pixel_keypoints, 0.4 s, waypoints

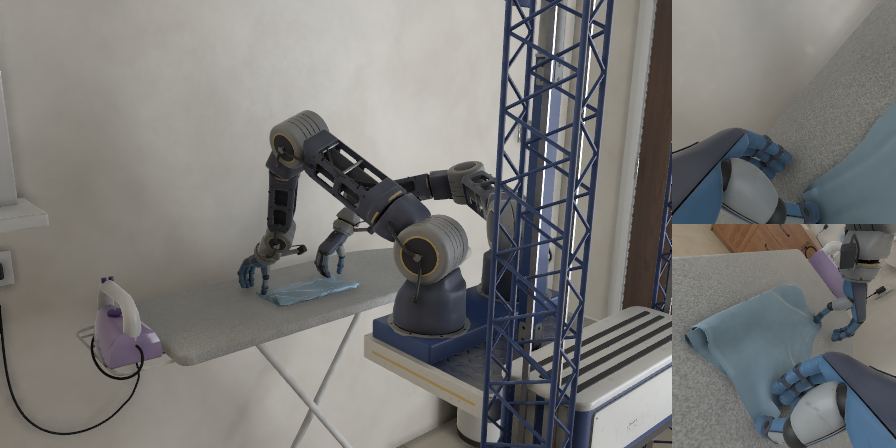R -8 137 1848, 6 96 29, -83 21 -52, 25, tips 12 21 105, 18 58 106, 3 58 106, -11 59 103. L -213 169 1740, -6 94 32, 68 28 -68, 46, tips 12 -10 105, 17 -69 106, 3 -69 105, -10 -69 102. Camera 1498, 0 -97 -25

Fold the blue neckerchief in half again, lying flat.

R492514501504569502489577500t500499500i500500500m500500500r500500500 L422531499427599501415588498t499499500i500500500m500500500r500500500
